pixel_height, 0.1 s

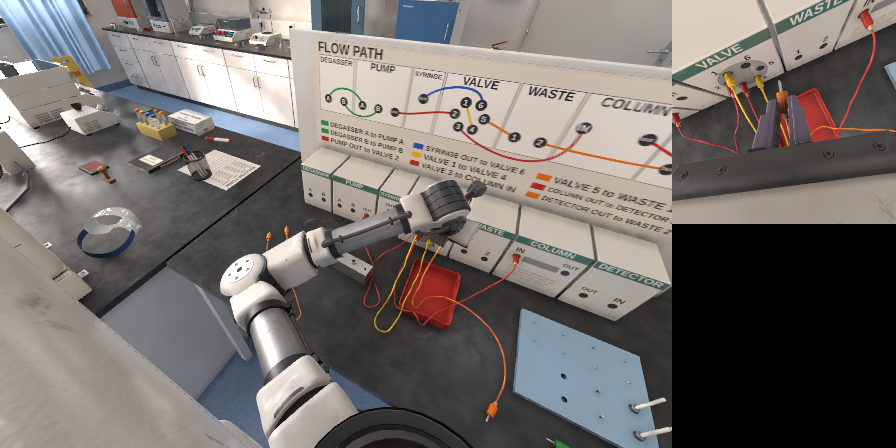R 271 473 451, 39 81 44, 75 0 -66, 11. Base. Head 30 44. Camera 660, 0 69 72, 100 0 0

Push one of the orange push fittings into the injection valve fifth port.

R439238140494485505489 B500500500
